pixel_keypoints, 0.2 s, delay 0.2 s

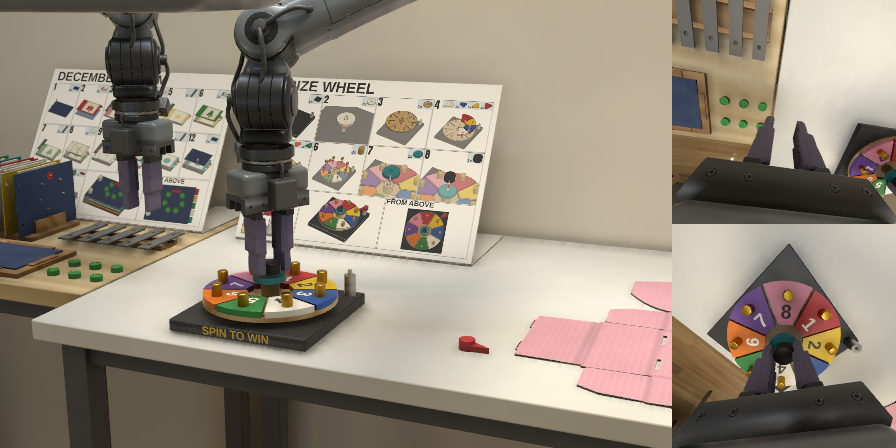R -86 49 1212, 1 97 25, 82 -15 56, 27. L -290 -34 1406, 1 97 24, 91 9 -40, 29. Base. Camera 421, -1 -97 -24

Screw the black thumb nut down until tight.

R430419501426553514439555487 L302346500 B500500500
